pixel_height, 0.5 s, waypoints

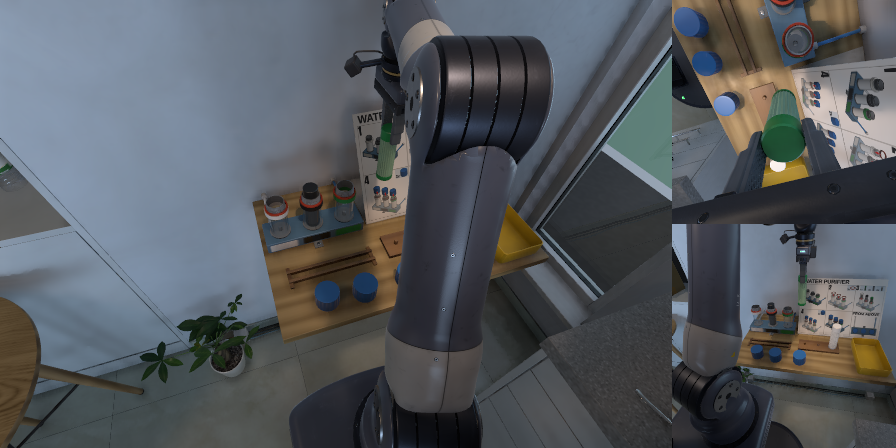R 114 397 586, 0 100 -1, -29 1 96, 37. Base. Head -17 50. Camera 719, 0 76 65, 100 0 0

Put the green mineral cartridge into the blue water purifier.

R347133301500500500494 B500500500
